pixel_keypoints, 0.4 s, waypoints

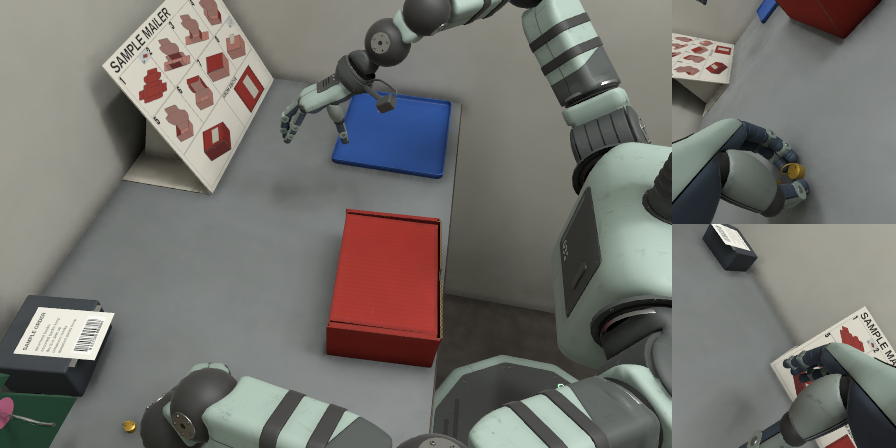R -34 -148 921, -10 68 73, -99 -3 -10, 81, tips 13 -11 103, 18 88 105, 3 90 105, -11 90 102. L -162 258 756, -2 68 74, 4 74 -68, 18, tips 13 -25 103, 20 -55 105, 5 -56 104, -9 -34 52. Base. Camera 1504, 2 -68 -73

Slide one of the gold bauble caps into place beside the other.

R484278500t500500500i500502500m500500500r500499500 L372709498383787500386754496t500498500i500501500m500500500r500499498 B500500500
